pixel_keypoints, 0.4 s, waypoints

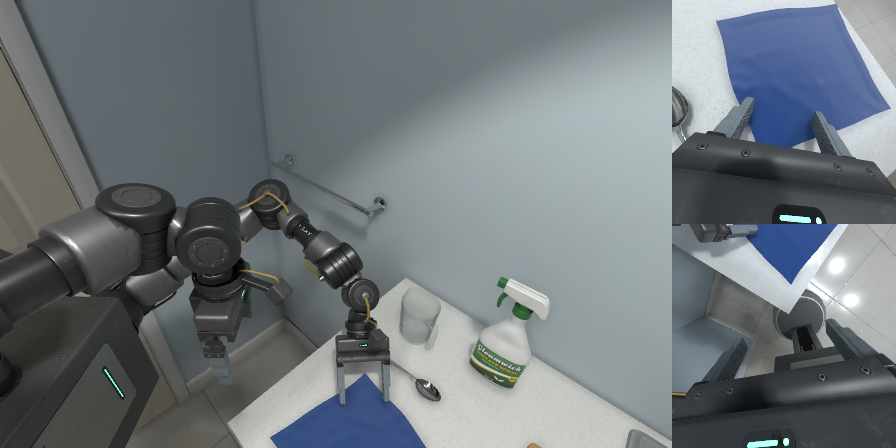R -157 186 510, -2 83 56, -1 56 -83, 110. L 59 360 676, 4 99 -14, -100 3 -7, 81. Camera 1618, 2 -83 -56

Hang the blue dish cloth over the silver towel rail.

L524670509503760510550755510
